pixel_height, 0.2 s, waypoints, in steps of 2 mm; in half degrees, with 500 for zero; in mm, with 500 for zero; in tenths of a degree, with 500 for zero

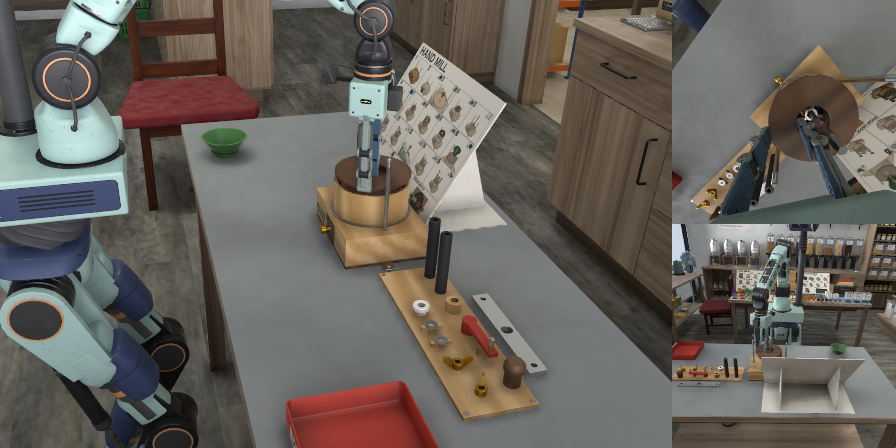R 70 561 1184, 0 100 0, 25 0 97, 46. Base. Camera 1521, 1 49 87, 100 -2 0

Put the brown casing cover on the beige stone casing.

R367171481500500500490 B500500500
